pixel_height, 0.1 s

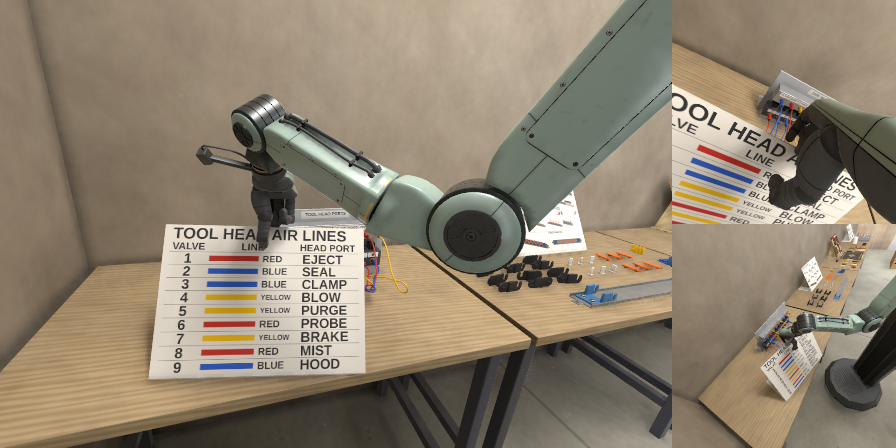R -132 248 606, -1 100 -6, 6 6 100, 39, tips 18 16 141, 20 96 140, 8 51 90, -13 48 80. Base. Camera 491, 2 32 95, 100 -6 0

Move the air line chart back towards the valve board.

R268236243499500500500t501501498i500499499m500502505r500500500 B500500500
